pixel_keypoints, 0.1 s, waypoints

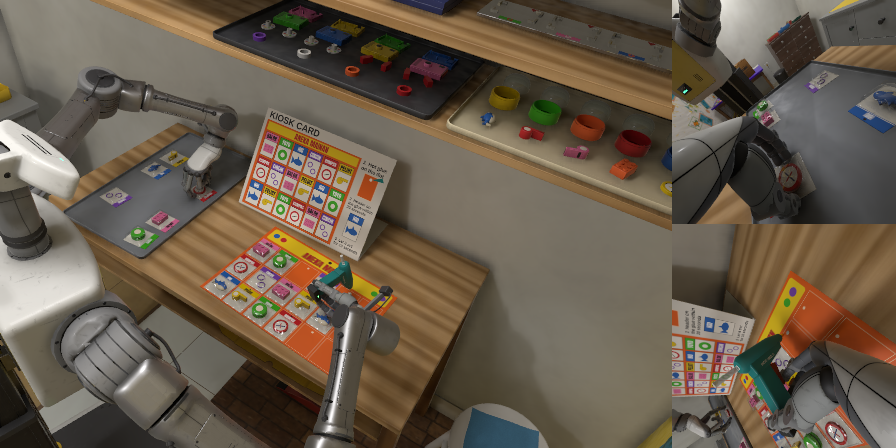R -32 155 1270, -74 -52 43, 22 41 88, 29, tips 14 21 137, 26 74 138, 5 60 128, -14 62 126. L -422 -112 1608, -10 73 67, 53 -53 66, 47, tips 13 -17 134, 26 -80 136, 7 -80 135, -11 -43 71. Base. Camera 1063, 9 -73 -68

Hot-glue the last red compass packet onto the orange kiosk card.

R523636500483590506487596496t508543488i499490497m500488492r502486493 L360397502368439499356452503t500497500i500500500m500500500r500500499 B500499500
